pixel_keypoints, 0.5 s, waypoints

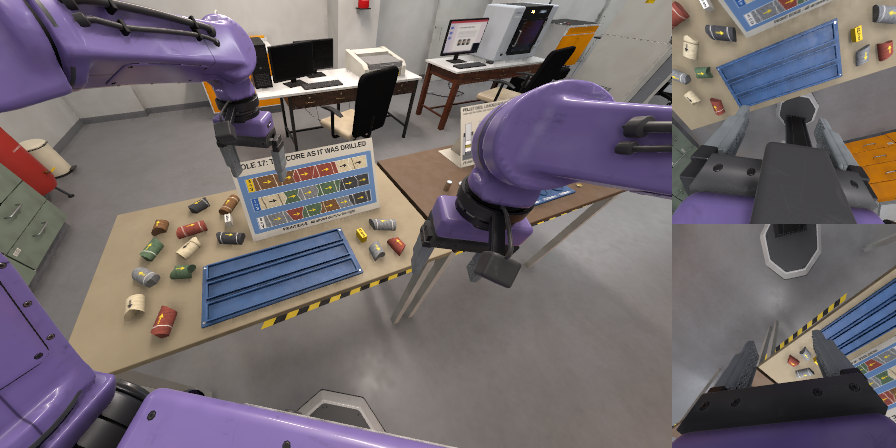R 170 67 349, 0 67 74, -99 -12 11, 76. L -169 -115 493, 0 67 74, 99 12 -10, 94. Base. Head 9 48. Camera 709, 0 -67 -74

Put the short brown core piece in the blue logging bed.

R738479726716560658659536687 L406337498
